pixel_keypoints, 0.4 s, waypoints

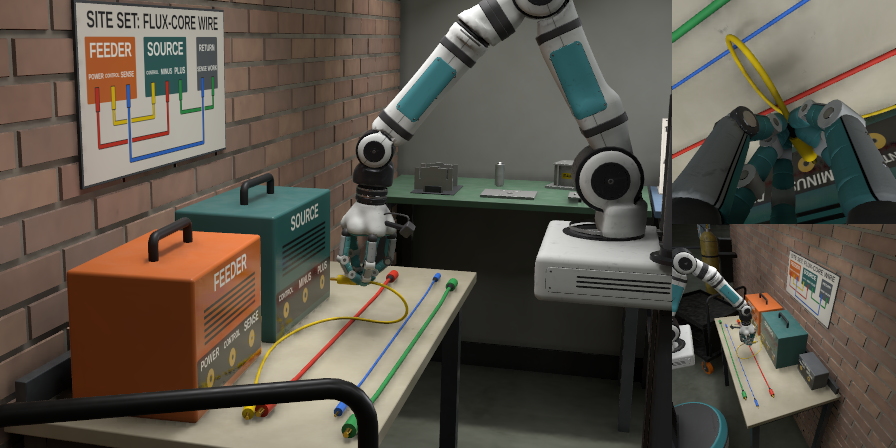R 53 103 1820, -9 97 23, -98 -12 13, 9, tips 0 -9 145, 17 -3 145, 16 7 141, -8 9 152, -2 0 148. Base. Camera 1359, 1 -98 -20

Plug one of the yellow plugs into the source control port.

R529529460534624459511619461t500523483i469508475m479487483r530461462l538512466 B500500500
